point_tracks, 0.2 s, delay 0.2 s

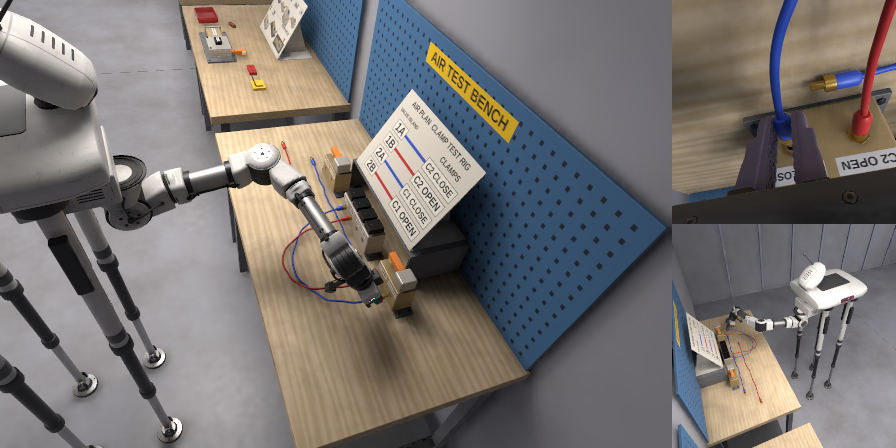R 112 202 1164, 39 50 77, -34 -70 62, 13. Base. Camera 1880, 11 -69 -72
0: (360.7, 278.6, 1.071)
1: (377.7, 300.8, 1.154)
2: (372.9, 291.1, 1.174)
base: (0.000, 0.000, 0.000)

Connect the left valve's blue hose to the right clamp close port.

0: (364.1, 277.6, 1.074)
1: (380.0, 297.9, 1.160)
2: (377.1, 292.0, 1.173)
